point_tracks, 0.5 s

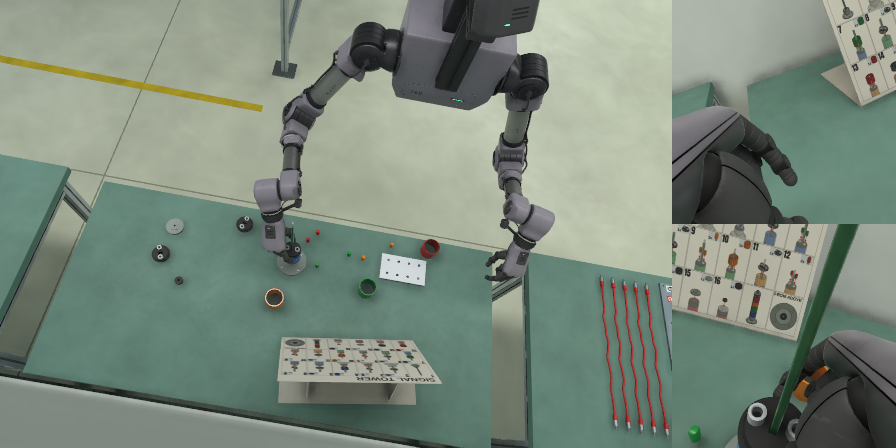R -144 84 1415, 28 41 87, -16 91 -38, 37, tips 15 9 124, 23 76 126, 5 45 63, -12 43 56, -28 40 50. L 483 146 1411, -39 33 86, 5 -93 38, 14, tips 15 -26 125, 22 -67 126, 5 -43 74, -11 -40 66, -27 -37 59. Base. Camera 1452, 10 -40 -91
0: (274.1, 234.7, 1.311)
1: (291.2, 241.2, 1.426)
2: (287.6, 258.0, 1.404)
3: (0.015, 0.009, 0.124)
4: (0.023, 0.076, 0.126)
5: (0.005, 0.045, 0.063)
6: (-0.012, 0.043, 0.056)
7: (-0.028, 0.040, 0.050)
10: (517.2, 259.8, 1.307)
11: (488.4, 264.4, 1.417)
12: (489.2, 274.9, 1.404)
13: (0.015, -0.026, 0.125)
14: (0.022, -0.067, 0.126)
15: (0.005, -0.043, 0.074)
16: (-0.011, -0.040, 0.066)
17: (-0.027, -0.037, 0.059)
base: (0.000, 0.000, 0.000)

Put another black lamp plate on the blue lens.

0: (270.8, 232.3, 1.297)
1: (288.7, 236.9, 1.415)
2: (284.2, 258.1, 1.388)
3: (0.015, -0.001, 0.124)
4: (0.024, 0.090, 0.126)
5: (0.005, 0.044, 0.068)
6: (-0.012, 0.041, 0.060)
7: (-0.028, 0.039, 0.054)
10: (517.2, 259.8, 1.307)
11: (488.4, 264.4, 1.417)
12: (489.3, 274.9, 1.404)
14: (0.023, -0.067, 0.126)
